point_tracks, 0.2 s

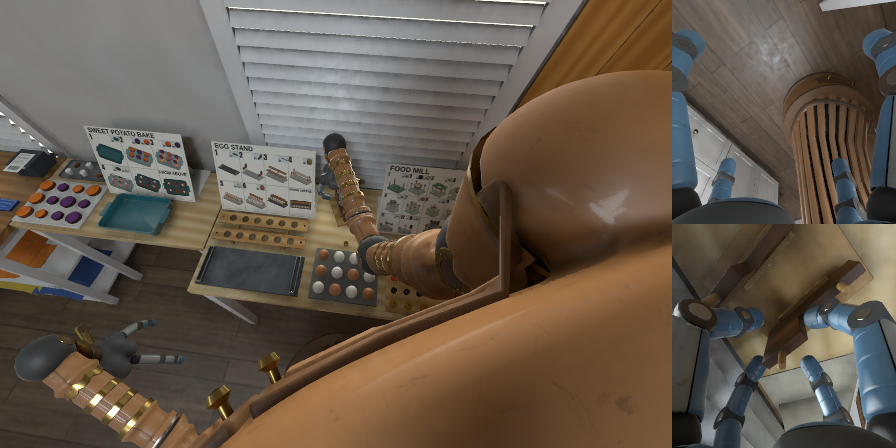R 8 -131 1139, 5 49 87, -96 27 -10, 65, tips 0 -42 179, 43 0 179, 0 42 179, -43 0 179. L -570 405 758, 0 50 86, -7 -86 50, 195, tips 0 110 179, 110 0 179, 0 -110 179, -110 0 179. Base. Camera 991, 0 -50 -86
0: (335.7, 175.2, 1.035)
1: (346.2, 190.5, 1.143)
2: (327.6, 195.6, 1.135)
3: (0.000, -0.042, 0.179)
4: (0.043, 0.000, 0.179)
5: (0.000, 0.042, 0.179)
6: (-0.043, 0.000, 0.179)
10: (108.2, 359.9, 0.654)
11: (150.0, 322.9, 0.812)
12: (127.0, 406.9, 0.704)
13: (0.000, 0.110, 0.179)
14: (0.110, 0.000, 0.179)
15: (0.000, -0.110, 0.179)
16: (-0.110, 0.000, 0.179)
base: (0.000, 0.000, 0.000)

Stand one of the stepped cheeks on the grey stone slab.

0: (335.7, 175.2, 1.035)
1: (345.4, 190.7, 1.143)
2: (328.3, 195.4, 1.135)
3: (0.000, -0.039, 0.179)
4: (0.038, 0.000, 0.179)
5: (0.000, 0.038, 0.179)
6: (-0.038, 0.000, 0.179)
10: (108.2, 359.9, 0.654)
11: (150.0, 322.9, 0.812)
12: (127.0, 406.8, 0.704)
